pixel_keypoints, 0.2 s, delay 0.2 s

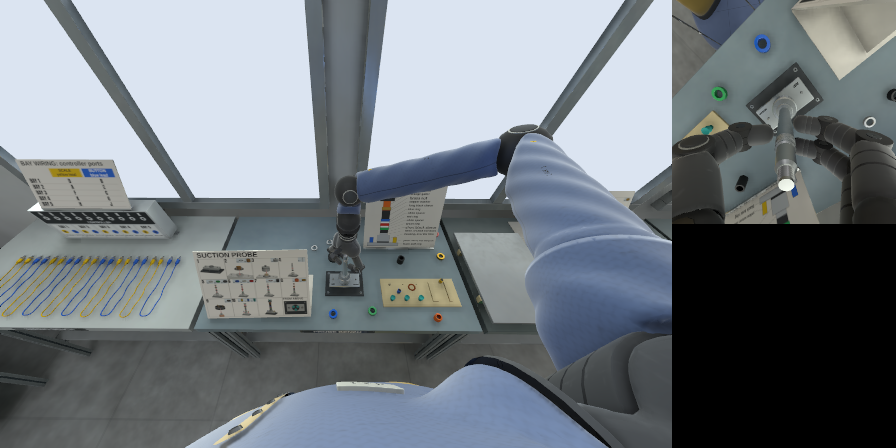R 39 160 894, 0 67 75, -73 -51 46, 22, tips 0 -24 159, 15 20 160, -15 21 160. Base. Head -9 48. Camera 945, 0 -66 -75

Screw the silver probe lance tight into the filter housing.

R510531500516558512502558489t500499499i500502500m500502500 B500500500
